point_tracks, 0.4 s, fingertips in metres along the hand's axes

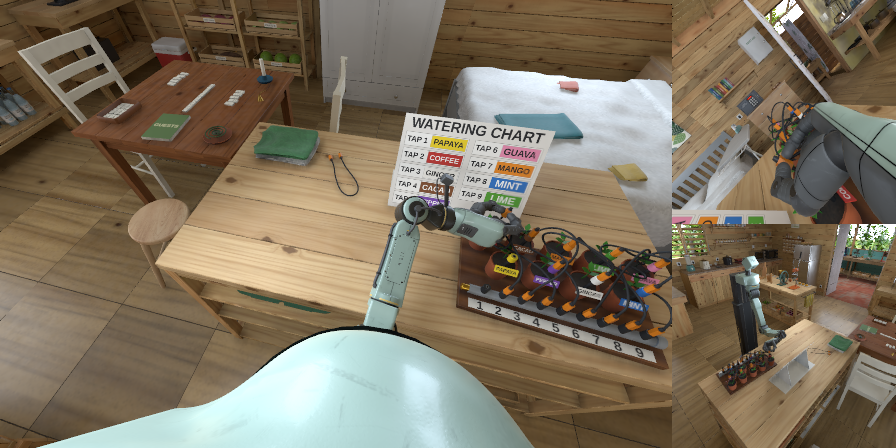R 449 -28 704, 84 -30 46, 53 68 -51, 1, tips 22 42 129, 24 68 131, 8 54 76, -14 52 67. Base. Camera 1531, 0 -61 -79
0: (479.6, 226.3, 0.649)
1: (503.5, 209.6, 0.710)
2: (510.2, 214.8, 0.699)
3 thumb: (0.022, 0.042, 0.129)
4 index: (0.024, 0.068, 0.131)
5 middle: (0.008, 0.054, 0.076)
6 ring: (-0.014, 0.052, 0.067)
base: (0.000, 0.000, 0.000)

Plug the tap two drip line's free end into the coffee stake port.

0: (479.5, 226.4, 0.650)
1: (503.5, 209.8, 0.710)
2: (510.0, 214.8, 0.700)
3 thumb: (0.023, 0.047, 0.126)
4 index: (0.025, 0.064, 0.128)
